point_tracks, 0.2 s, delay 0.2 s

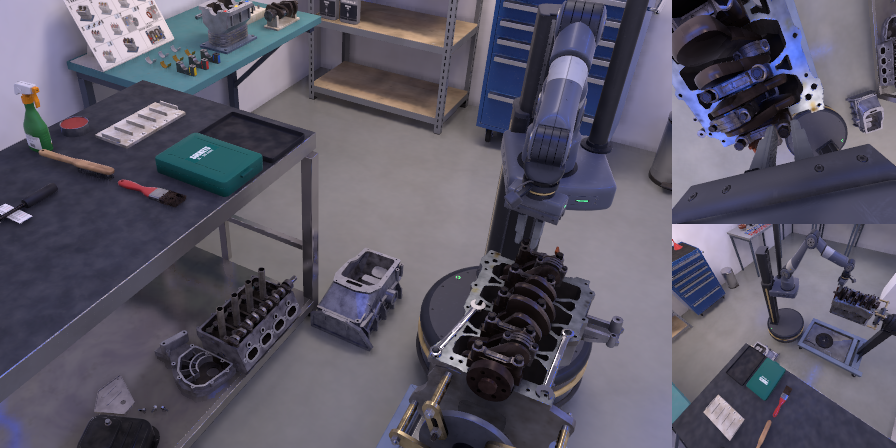R 399 32 1381, -2 80 60, -83 -35 44, 22. Base. Camera 1864, 2 -80 -60
0: (537.3, 190.6, 1.309)
1: (535.4, 241.9, 1.372)
2: (516.3, 234.7, 1.390)
base: (0.000, 0.000, 0.000)

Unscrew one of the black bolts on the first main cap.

0: (536.8, 191.2, 1.310)
1: (531.8, 244.6, 1.366)
2: (520.0, 233.2, 1.397)
